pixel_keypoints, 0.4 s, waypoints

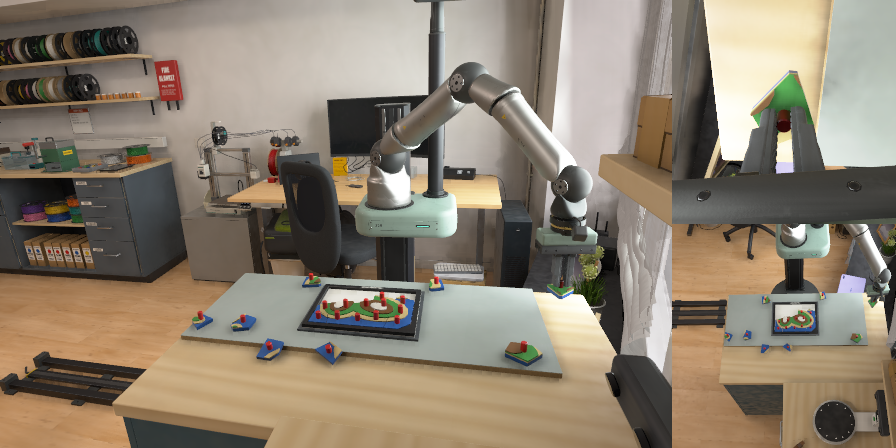R 510 128 978, 7 95 31, -99 2 14, 10. Base. Camera 544, -6 -95 -31

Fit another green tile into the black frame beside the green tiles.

R663501521664575519655574521 B500500500
